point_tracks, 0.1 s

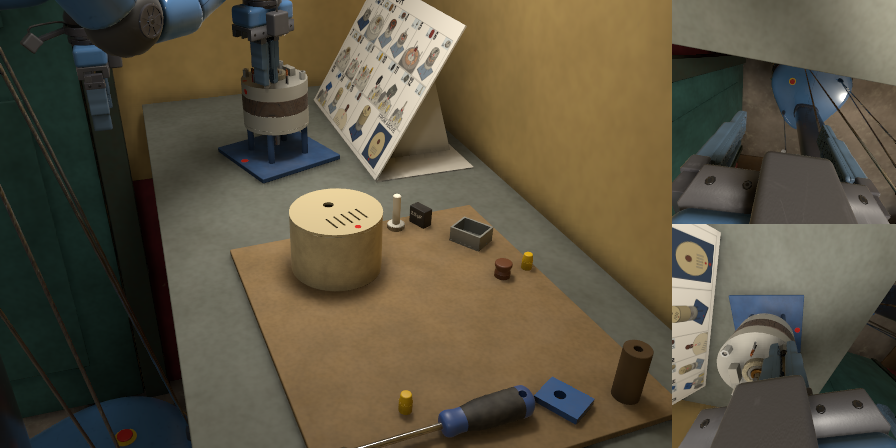R -120 -255 1171, 0 86 51, -69 37 -63, 9. L -401 -193 1168, 1 86 51, 28 49 -83, 94. Base. Camera 1406, -1 -86 -51
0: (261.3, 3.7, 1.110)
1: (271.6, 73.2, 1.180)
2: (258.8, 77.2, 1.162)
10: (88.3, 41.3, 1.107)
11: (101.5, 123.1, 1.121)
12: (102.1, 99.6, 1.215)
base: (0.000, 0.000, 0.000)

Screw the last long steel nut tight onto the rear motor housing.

0: (261.3, 3.3, 1.109)
1: (274.8, 71.8, 1.184)
2: (255.5, 77.8, 1.157)
10: (88.4, 41.3, 1.107)
11: (101.6, 123.1, 1.121)
12: (102.1, 99.6, 1.215)
